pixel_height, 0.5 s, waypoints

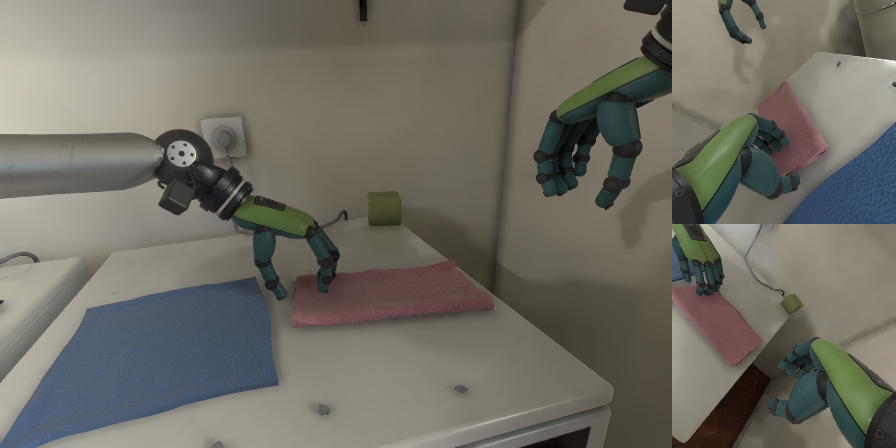R 259 113 391, -1 100 1, -37 -1 93, 42, tips 15 18 124, 21 76 125, 4 75 125, -13 76 122, -27 78 109. L -62 240 443, 14 99 1, -99 14 -7, 42, tips 15 -18 124, 21 -75 125, 4 -75 125, -13 -75 122, -27 -78 109. Camera 269, -2 33 94, 100 6 0

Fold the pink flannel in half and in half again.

R577188157500500500499t500500500i500500499m500499500r500500500l499499500 L301294014500501500501t500500500i500500500m500501500r500500500l500501500
